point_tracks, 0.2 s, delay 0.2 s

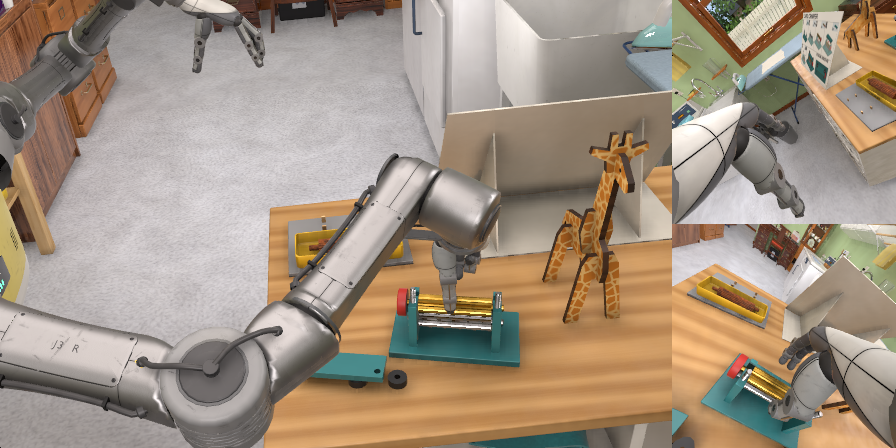R 165 91 1033, 6 83 56, 21 -56 80, 59, tips 12 14 134, 26 88 135, 6 89 136, -11 43 71. L -214 -316 1402, 8 83 55, -98 16 -10, 104, tips 9 10 133, 25 -112 135, 6 -113 135, -11 -113 131. Camera 758, -8 -83 -55
0: (451.7, 216.9, 0.966)
1: (446.5, 303.1, 1.001)
2: (450.7, 269.1, 1.065)
3: (0.012, 0.014, 0.134)
4: (0.026, 0.088, 0.135)
5: (0.006, 0.089, 0.136)
6: (-0.011, 0.043, 0.071)
10: (216.0, 1.7, 1.336)
11: (195.2, 67.1, 1.396)
12: (257.7, 58.3, 1.408)
13: (0.009, 0.010, 0.133)
14: (0.025, -0.112, 0.135)
15: (0.006, -0.113, 0.135)
16: (-0.011, -0.113, 0.131)

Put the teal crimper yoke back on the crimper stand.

0: (440.3, 188.7, 0.943)
1: (438.0, 278.4, 0.977)
2: (442.2, 244.9, 1.042)
3: (0.013, 0.013, 0.134)
4: (0.026, 0.089, 0.135)
6: (-0.011, 0.044, 0.071)
10: (216.1, 1.7, 1.337)
11: (195.3, 67.1, 1.396)
12: (257.8, 58.3, 1.409)
